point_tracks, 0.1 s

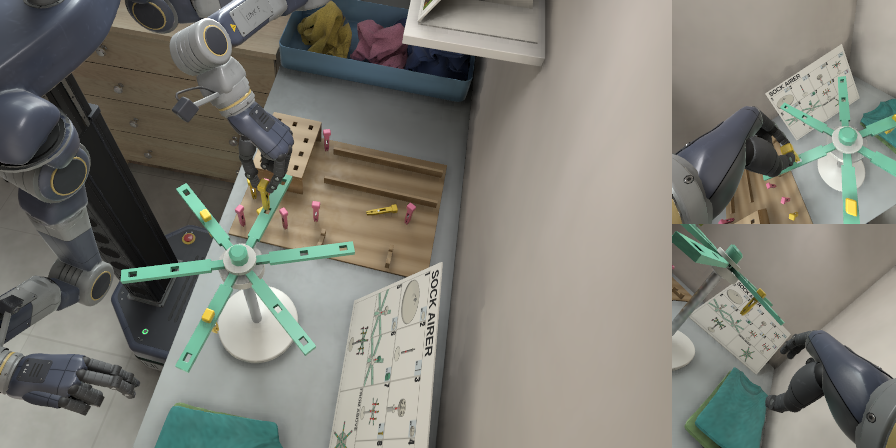R -357 266 812, 54 57 62, 84 -28 -46, 70, tips 15 4 125, 24 89 126, 6 89 125, -10 40 66, -21 39 60. L -122 -68 864, -13 70 71, -94 -31 13, 3, tips 15 -33 124, 16 -58 126, 7 -44 65, -10 -42 58, -21 -41 52. Base. Camera 1893, 3 -51 -86
0: (43.5, 359.5, 0.737)
1: (93.2, 393.4, 0.833)
2: (129.3, 386.0, 0.791)
3: (0.015, 0.004, 0.125)
4: (0.024, 0.089, 0.126)
5: (0.006, 0.089, 0.125)
6: (-0.010, 0.040, 0.066)
7: (-0.021, 0.039, 0.060)
10: (265.8, 123.7, 0.780)
11: (256.9, 180.6, 0.866)
12: (269.6, 184.7, 0.863)
13: (0.015, -0.033, 0.124)
14: (0.016, -0.058, 0.126)
15: (0.007, -0.044, 0.065)
16: (-0.010, -0.042, 0.058)
17: (-0.021, -0.041, 0.052)
base: (0.000, 0.000, 0.000)

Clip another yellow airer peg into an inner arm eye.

0: (43.5, 359.5, 0.737)
1: (93.1, 393.4, 0.833)
2: (129.3, 385.9, 0.791)
6: (-0.010, 0.041, 0.066)
10: (266.4, 125.3, 0.783)
11: (258.3, 182.1, 0.869)
12: (269.2, 185.6, 0.867)
13: (0.016, -0.041, 0.122)
14: (0.017, -0.049, 0.123)
16: (-0.010, -0.041, 0.058)
17: (-0.021, -0.040, 0.053)
